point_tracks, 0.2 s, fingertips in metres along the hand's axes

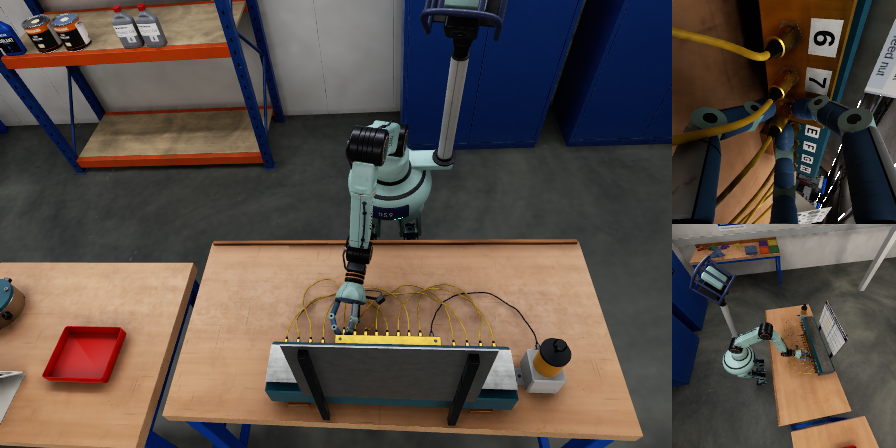R 26 324 1344, -19 95 -26, -60 -32 -73, 18, tips 0 -17 146, 15 8 146, -14 9 146. Base. Camera 1310, -10 -62 -78
0: (351.0, 291.8, 1.375)
1: (347.4, 332.4, 1.357)
2: (340.0, 330.5, 1.330)
3 thumb: (0.000, -0.017, 0.146)
4 index: (0.015, 0.008, 0.146)
5 middle: (-0.014, 0.009, 0.146)
base: (0.000, 0.000, 0.000)

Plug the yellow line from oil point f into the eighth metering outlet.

0: (350.3, 290.3, 1.385)
1: (347.8, 330.8, 1.362)
2: (339.9, 328.4, 1.333)
3 thumb: (0.000, -0.019, 0.146)
4 index: (0.016, 0.009, 0.146)
5 middle: (-0.016, 0.009, 0.146)
